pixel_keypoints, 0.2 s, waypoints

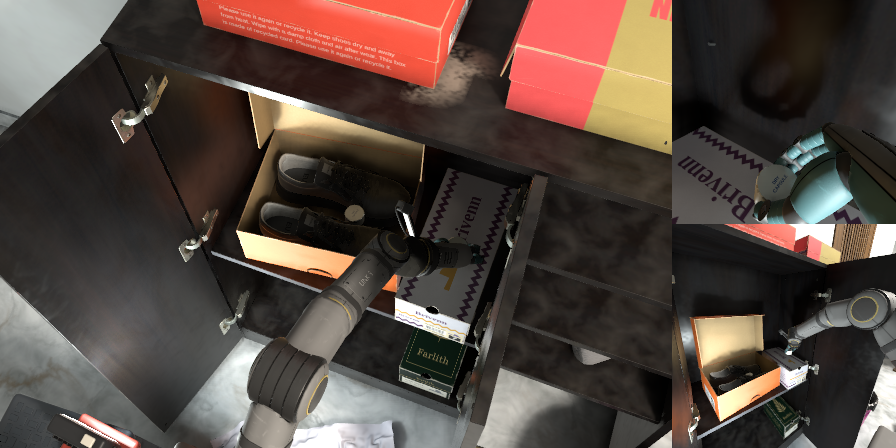R 220 42 1389, 21 -10 97, 96 21 -18, 34, tips 13 14 105, 18 60 105, 4 61 105. Camera 1424, -6 -48 -88

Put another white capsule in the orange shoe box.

R591514508586500506607506509t501514498i500491498m500495499
